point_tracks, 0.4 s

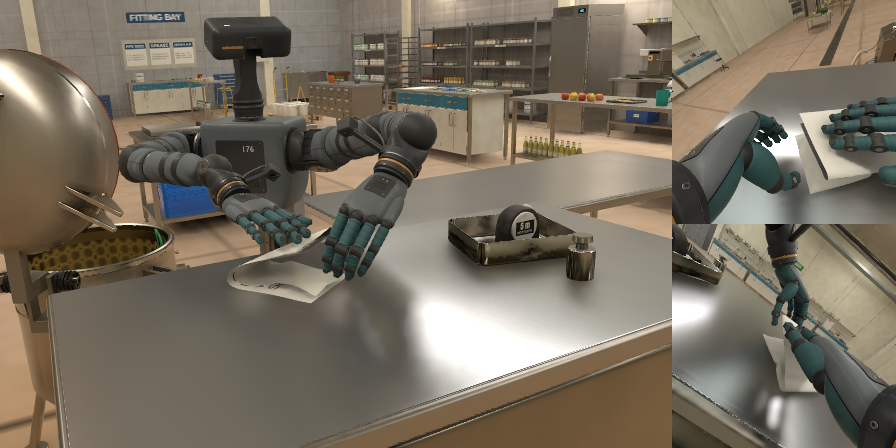R -94 62 989, 32 94 -9, 48 -24 -84, 30, tips 55 104 74, 27 144 97, 4 153 102, -18 145 97, -40 123 86. L 8 51 871, -31 91 29, 37 -17 91, 55, tips 15 -12 124, 21 -82 126, 4 -82 125, -13 -83 122, -28 -84 109. Camera 1509, -4 -96 -28
0: (255.4, 191.8, 0.999)
1: (271.9, 263.4, 1.010)
2: (284.1, 257.7, 0.968)
3: (0.055, 0.104, 0.074)
4: (0.027, 0.144, 0.097)
5: (0.004, 0.153, 0.102)
6: (-0.018, 0.145, 0.097)
7: (-0.040, 0.123, 0.086)
10: (367.8, 181.5, 0.836)
11: (349.8, 252.9, 0.905)
12: (331.0, 264.4, 0.837)
13: (0.015, -0.012, 0.124)
14: (0.021, -0.082, 0.126)
15: (0.004, -0.082, 0.125)
16: (-0.013, -0.083, 0.122)
17: (-0.028, -0.084, 0.109)

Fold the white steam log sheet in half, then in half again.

0: (265.3, 210.4, 1.000)
1: (280.5, 281.5, 1.014)
2: (292.6, 278.1, 0.972)
3: (0.056, 0.104, 0.074)
10: (376.7, 179.5, 0.833)
11: (353.8, 251.0, 0.901)
12: (337.6, 261.8, 0.831)
13: (0.015, -0.013, 0.124)
14: (0.021, -0.081, 0.126)
16: (-0.013, -0.082, 0.122)
17: (-0.027, -0.084, 0.109)
